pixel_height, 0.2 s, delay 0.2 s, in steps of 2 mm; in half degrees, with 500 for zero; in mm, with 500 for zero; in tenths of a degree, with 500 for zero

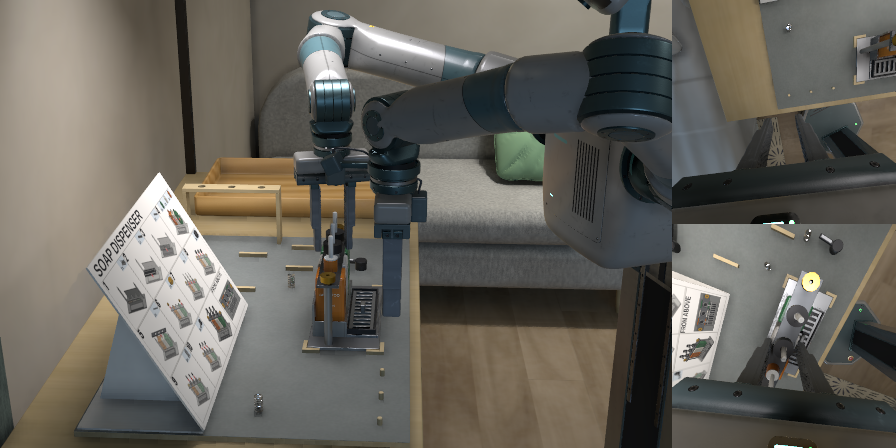R -10 660 1593, 0 100 0, 99 0 16, 44. L 74 593 1221, 0 100 0, 8 0 100, 40. Base. Camera 1661, 0 37 93, 100 1 0

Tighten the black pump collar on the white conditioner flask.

R332241500500378500500 L391299534 B500500500
